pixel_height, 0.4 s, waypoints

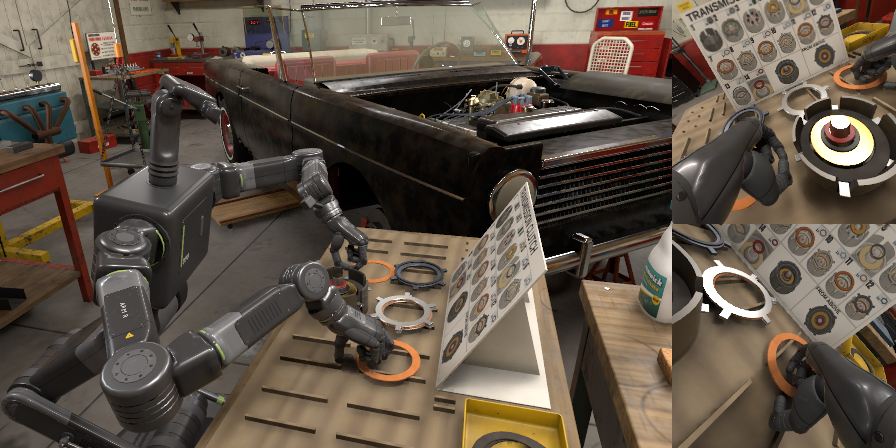R 36 631 771, 0 100 0, 100 0 3, 22, tips 16 21 106, 17 72 108, 6 43 74, -10 41 65, -22 39 59. L 15 586 1054, -8 95 -29, -96 0 28, 0, tips 17 -40 106, 19 -50 107, 7 -44 68, -10 -41 60, -21 -41 55. Base. Camera 642, -1 40 92, 100 3 0

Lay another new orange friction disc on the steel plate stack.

R362359018500500500501t500500501i500499500m500500499r500500500l500500499 L348271055t501498499i501502499m500500501r499501501l500500500 B500500500
